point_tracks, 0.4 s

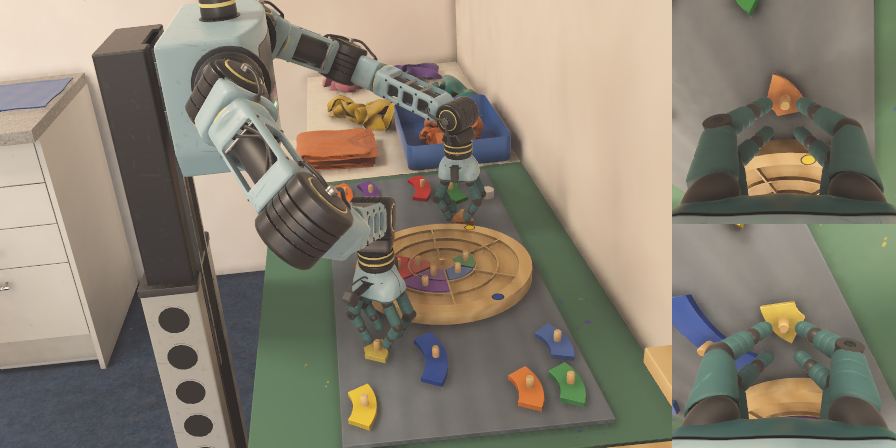R 80 185 1331, 10 89 45, -81 -19 56, 23, tips 19 -19 131, 19 19 131, -19 19 131, -19 -19 131. L 271 -28 1706, 10 89 45, 93 8 -35, 23, tips 19 20 131, 19 -19 131, -19 -20 131, -19 19 131. Base. Camera 812, -10 -89 -45
0: (376.5, 271.0, 1.277)
1: (392.3, 334.9, 1.319)
2: (371.3, 328.2, 1.343)
3: (0.019, -0.019, 0.131)
4: (0.019, 0.019, 0.131)
5: (-0.019, 0.019, 0.131)
6: (-0.019, -0.019, 0.131)
10: (457.7, 159.6, 1.652)
11: (468.9, 211.0, 1.699)
12: (449.4, 209.6, 1.714)
13: (0.019, 0.020, 0.131)
14: (0.019, -0.019, 0.131)
15: (-0.019, -0.020, 0.131)
16: (-0.019, 0.019, 0.131)
base: (0.000, 0.000, 0.000)

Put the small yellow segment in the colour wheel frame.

0: (376.3, 273.1, 1.278)
1: (391.9, 336.8, 1.321)
2: (371.6, 330.3, 1.344)
3: (0.019, -0.017, 0.131)
4: (0.019, 0.016, 0.131)
5: (-0.019, 0.017, 0.131)
6: (-0.019, -0.017, 0.131)
10: (457.4, 161.1, 1.654)
11: (468.4, 212.4, 1.701)
12: (449.6, 211.1, 1.716)
13: (0.019, 0.017, 0.131)
14: (0.019, -0.017, 0.131)
15: (-0.019, -0.017, 0.131)
16: (-0.019, 0.017, 0.131)
